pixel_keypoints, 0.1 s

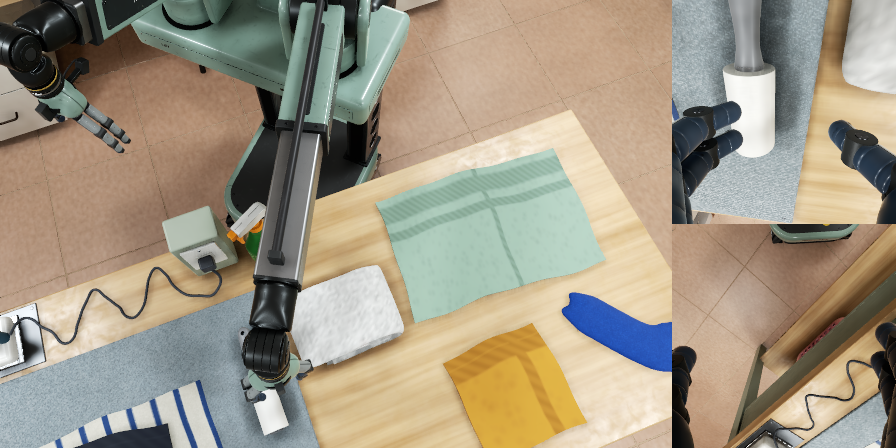R -489 -188 1006, 2 34 94, 91 38 -16, 126, tips 0 -75 146, 12 74 147, -12 74 147. L -110 307 978, -2 48 88, 93 -31 19, 63, tips 0 42 145, 12 -38 146, -12 -38 146. Camera 2008, -2 -34 -94

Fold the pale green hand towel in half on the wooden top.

R222306500 L470689501491699501455720504t500497500i500502500m500502500
